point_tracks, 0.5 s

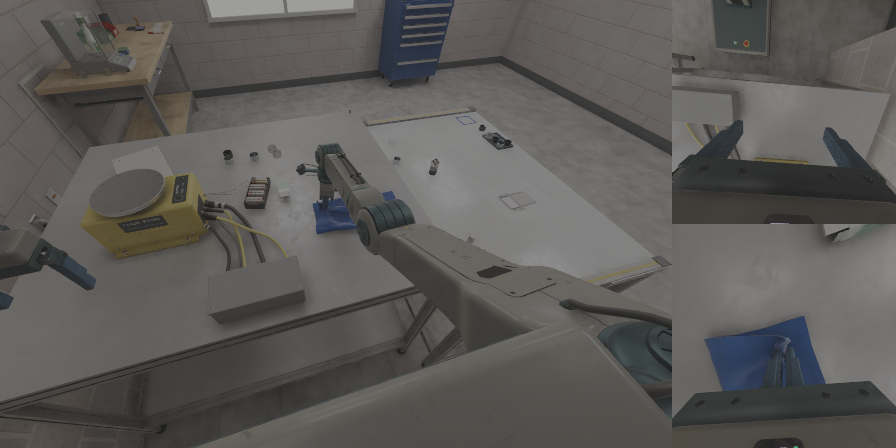R -39 -71 958, -9 65 76, -2 -76 65, 4. L -473 109 432, 0 65 76, -96 21 -18, 110. Camera 1621, 0 -65 -76
0: (326.4, 177.4, 0.867)
1: (324.1, 205.6, 0.950)
2: (324.1, 200.8, 0.966)
10: (-33.6, 247.2, 0.340)
11: (-3.3, 300.5, 0.420)
12: (89.3, 280.0, 0.443)

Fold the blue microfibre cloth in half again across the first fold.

0: (324.1, 179.8, 0.861)
1: (321.2, 207.0, 0.949)
2: (321.3, 198.7, 0.970)
10: (-33.5, 247.2, 0.340)
11: (-3.4, 300.5, 0.420)
12: (89.3, 280.0, 0.444)
